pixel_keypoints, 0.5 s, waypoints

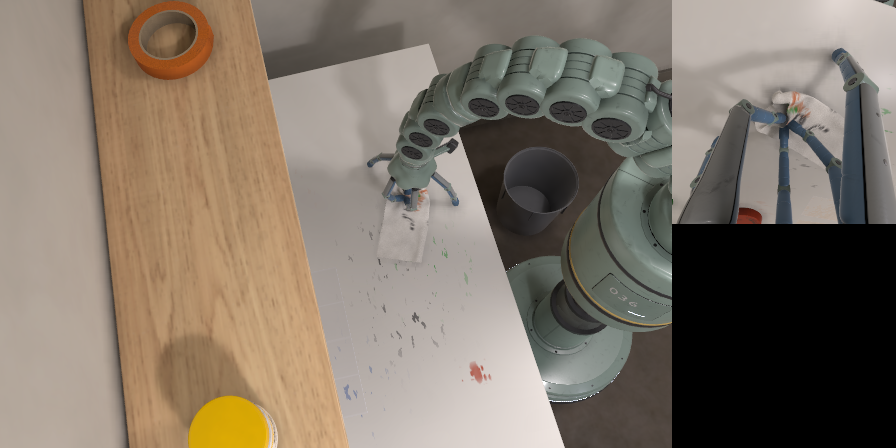R 154 -62 1434, 2 34 94, -46 84 -30, 1, tips 0 -6 189, 103 -34 189, 4 6 190, -5 6 190, -103 -33 189. Camera 1341, -6 -35 -93

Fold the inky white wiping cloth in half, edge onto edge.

R573423451569454455567462456t500509496i500500500m495493497r506492496l500500500
